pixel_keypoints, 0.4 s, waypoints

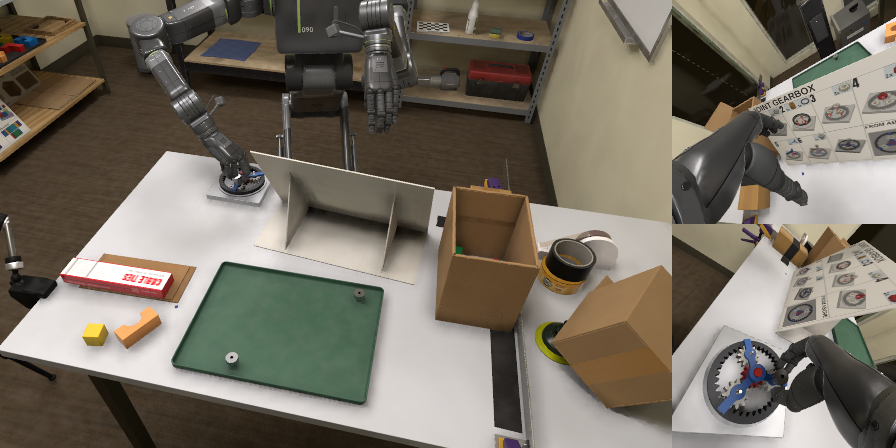R -284 -136 1335, -2 73 68, 89 32 -32, 29, tips 14 25 124, 23 69 125, 6 69 125, -10 40 65, -21 39 59. L 83 -257 1124, -2 74 68, -9 -67 73, 96, tips 15 12 123, 21 -106 124, 4 -106 125, -13 -107 122, -28 -104 102. Base. Camera 871, 2 -74 -67

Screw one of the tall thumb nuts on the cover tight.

R394373500391429488407424511t500500500i500500500m500500500r500500501l500500501 L538265500530320500537357500 B500500500
